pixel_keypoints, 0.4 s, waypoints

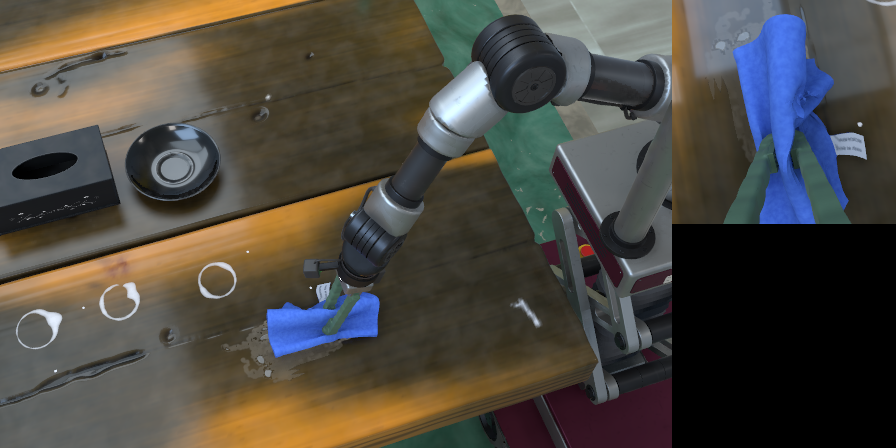R -11 166 1742, -27 58 77, -32 -81 49, 5. Camera 2354, 2 -52 -85

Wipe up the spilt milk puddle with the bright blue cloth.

R515597499499663498493640500
